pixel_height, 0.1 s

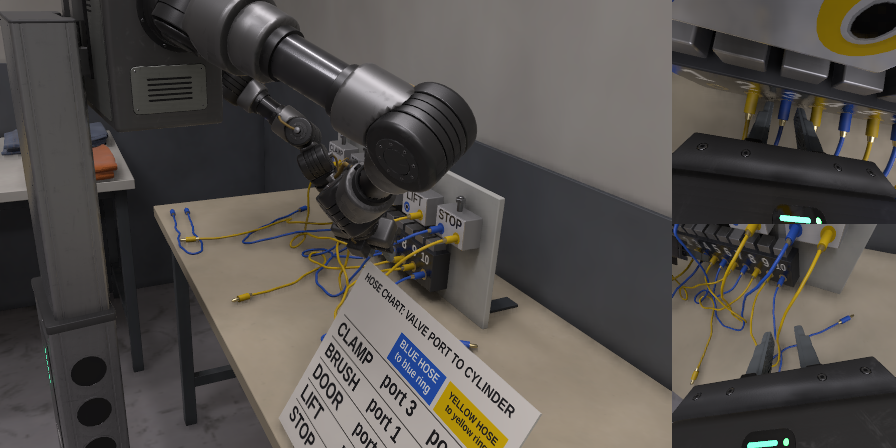R 98 493 1096, 35 71 61, 87 0 -49, 30. L 65 617 1558, 49 84 22, 41 0 -91, 30. Base. Camera 687, 1 37 93, 100 -3 0

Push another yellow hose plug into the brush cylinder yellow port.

R379251194 L352221072500500500501
